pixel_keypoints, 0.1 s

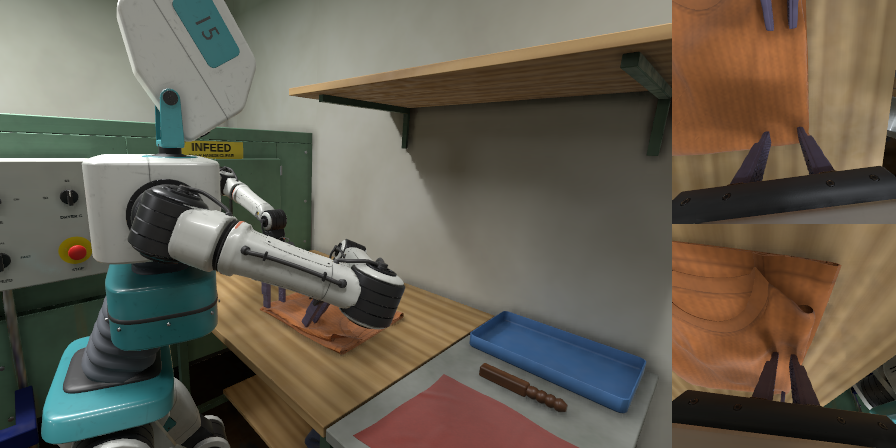R -70 263 978, -41 74 54, -69 14 -71, 21. L -191 240 1110, -3 98 21, -65 14 -74, 49. Base. Camera 1257, 3 -98 -21

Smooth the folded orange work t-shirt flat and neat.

R497604482485642483474649483 L438559501430619501447609501 B500500500
